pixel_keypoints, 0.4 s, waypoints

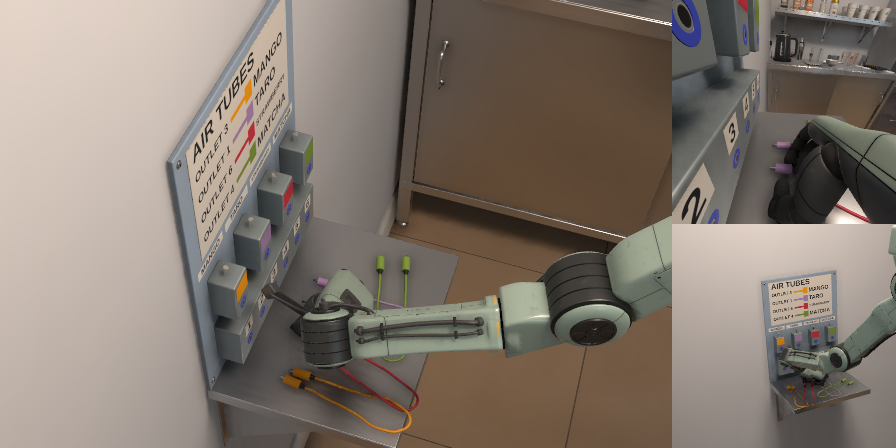R -36 140 1570, -39 33 86, 63 -59 51, 13, tips 22 34 129, 23 79 131, 8 52 90, -13 48 80. Camera 1291, 1 -64 -77

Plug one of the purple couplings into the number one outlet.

R506599500473636502482620499t500505500i501492500m500500501r500500500
